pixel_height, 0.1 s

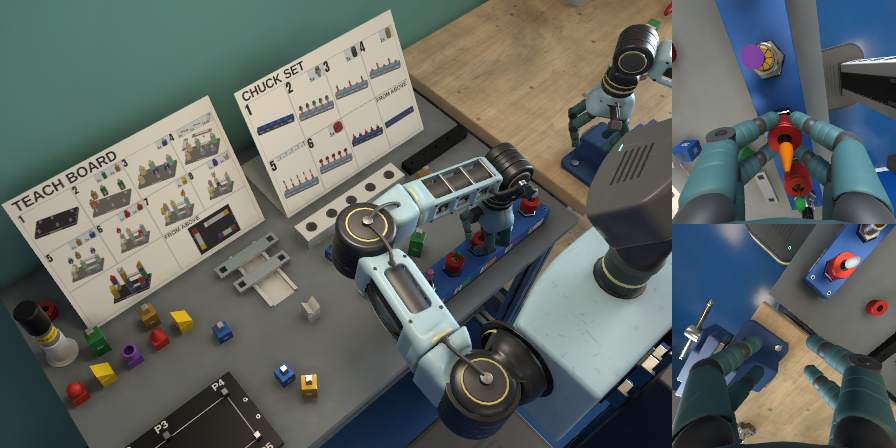R 523 928 867, 0 100 0, -98 0 19, 44, tips 18 -30 131, 19 30 131, -19 30 131, -19 -30 131. L 295 1032 687, 0 100 1, 43 1 -90, 8, tips 19 12 129, 19 -12 129, -19 -14 129, -19 15 130. Base. Camera 1119, 0 82 57, 100 0 0

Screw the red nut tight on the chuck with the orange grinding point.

R591136191500500500501t500499500i500500500m500500500r500500500 L481238087500565500492t499488495i500522489m500521490r500476487 B500500500
